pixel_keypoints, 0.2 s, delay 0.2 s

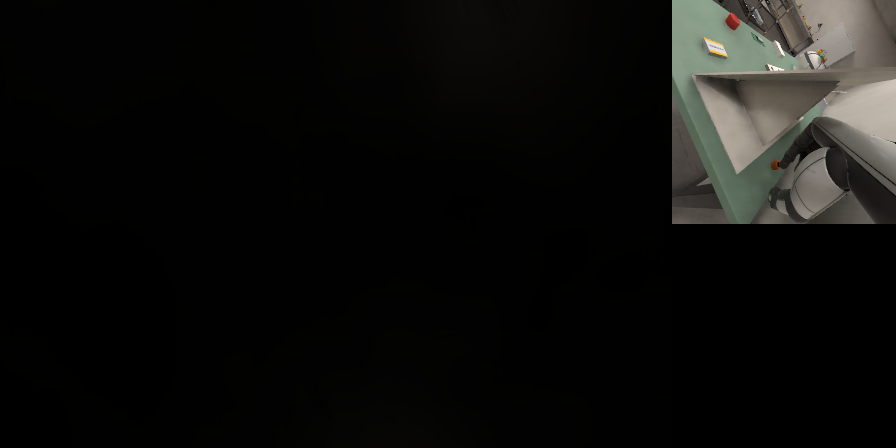R 373 98 889, -3 74 68, -99 -11 8, 20, tips 21 37 176, 22 95 178, 9 62 106, -14 57 94, -30 55 84. Base. Camera 1210, 4 -93 -36

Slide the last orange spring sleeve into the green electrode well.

R654503519647558518631555518t500500500i500500500m500500499r500500499l500500500 B500500500
